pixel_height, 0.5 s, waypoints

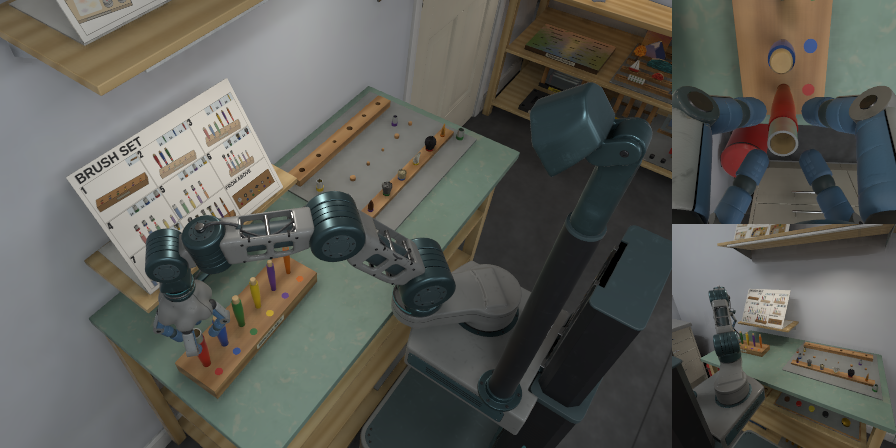R -289 1009 570, 0 100 0, 18 0 -98, 47, tips 0 -33 157, 33 0 157, 0 33 157, -33 0 157. Base. Camera 1184, 0 76 65, 100 0 0

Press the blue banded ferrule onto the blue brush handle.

R192323210500500500499t500500500i500500500m500501500r499500500
